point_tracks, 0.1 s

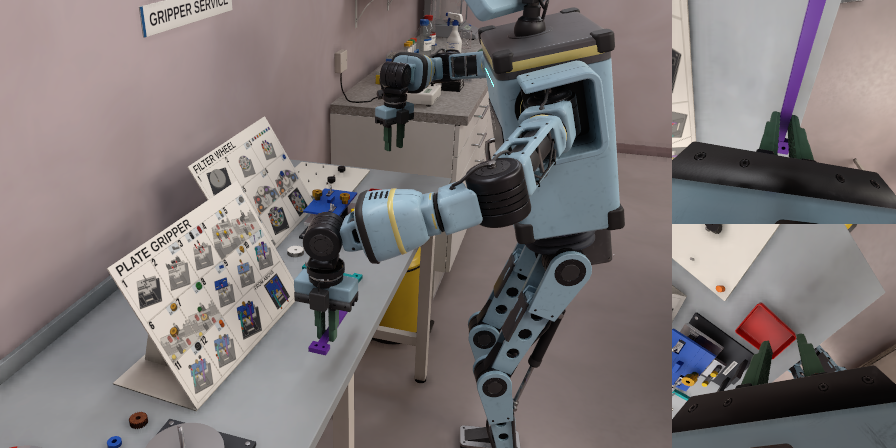R 171 -233 1954, 1 90 44, 80 -28 54, 35. L -17 209 1270, 1 90 44, 93 15 -32, 13. Base. Camera 828, -1 -90 -44
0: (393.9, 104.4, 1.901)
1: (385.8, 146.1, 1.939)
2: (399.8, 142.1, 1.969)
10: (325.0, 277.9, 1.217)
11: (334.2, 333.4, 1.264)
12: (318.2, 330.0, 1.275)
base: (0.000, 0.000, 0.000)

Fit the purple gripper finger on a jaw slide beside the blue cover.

10: (325.5, 252.6, 1.218)
11: (331.7, 308.3, 1.268)
12: (322.2, 306.0, 1.276)
